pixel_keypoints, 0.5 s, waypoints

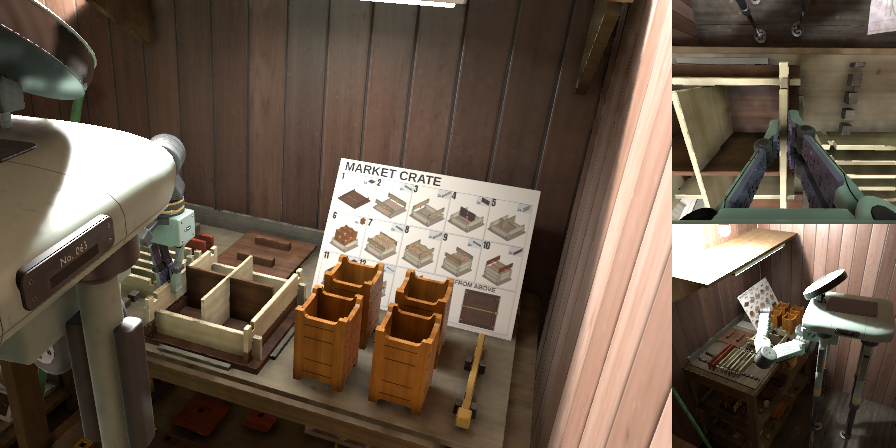R -311 110 1084, -6 91 41, -94 -19 28, 8. Base. Camera 663, 6 -91 -41

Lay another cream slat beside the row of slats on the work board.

R332485493340575494331571492 B500500500
